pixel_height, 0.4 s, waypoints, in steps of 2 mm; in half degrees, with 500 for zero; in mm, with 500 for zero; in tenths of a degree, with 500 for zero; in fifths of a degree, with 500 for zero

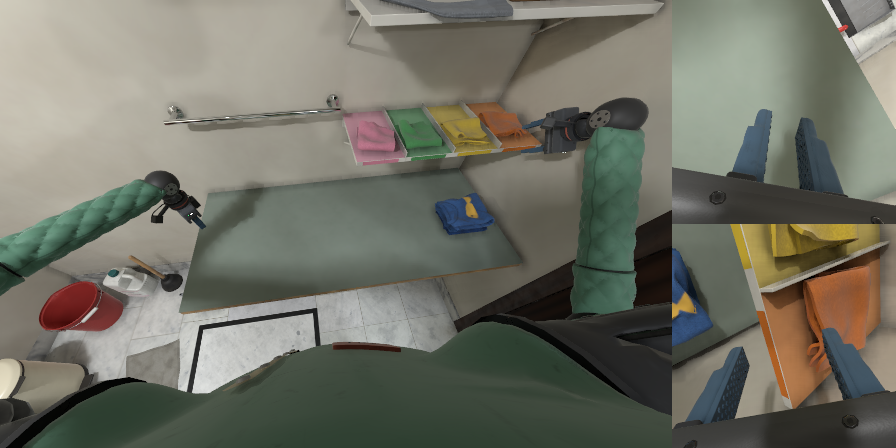R 608 425 630, -11 71 70, -11 -71 70, 62. L -521 701 496, 5 100 1, -75 3 66, 22. Base. Head -9 54. Camera 1603, 0 82 58, 100 0 0

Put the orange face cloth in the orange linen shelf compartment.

R517150585499501500508 L194227465499501500540 B500500500 E500499
